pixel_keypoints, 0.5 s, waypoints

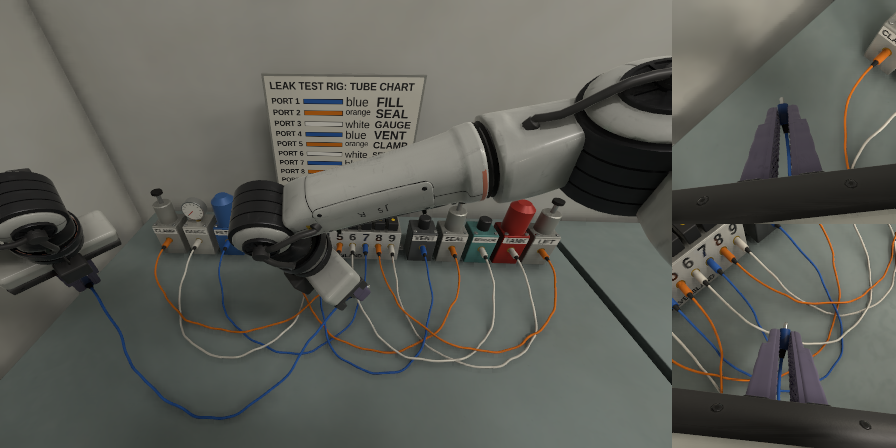R 38 110 488, 43 45 79, 57 54 -62, 11. L -444 99 507, -43 45 78, 63 -48 62, 11. Base. Head 0 38. Camera 519, 0 -79 -62

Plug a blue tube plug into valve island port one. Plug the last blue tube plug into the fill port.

R461526598479551594488558619 L259516579293544575281550598 B500500500 E501500
